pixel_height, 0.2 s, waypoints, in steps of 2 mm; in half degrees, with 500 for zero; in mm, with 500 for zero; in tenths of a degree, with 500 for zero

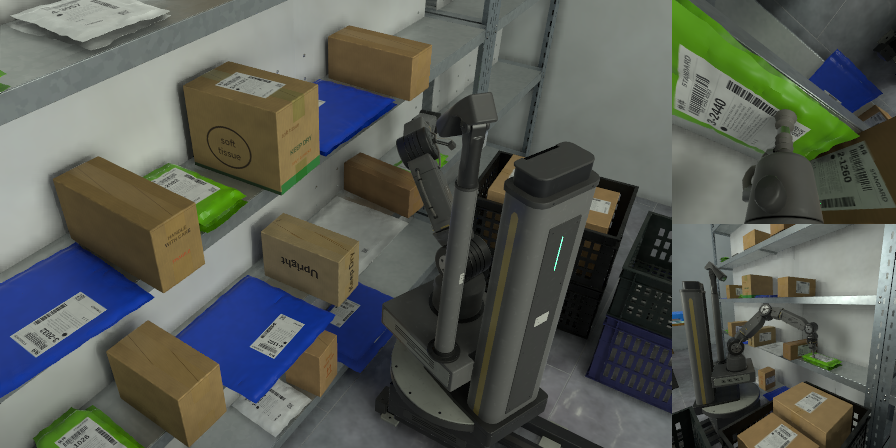R 295 1211 1942, -4 99 11, 24 12 -96, 0. Base. Camera 1781, 0 60 80, 100 0 0

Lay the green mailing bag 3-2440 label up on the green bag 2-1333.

R420168285500500501540
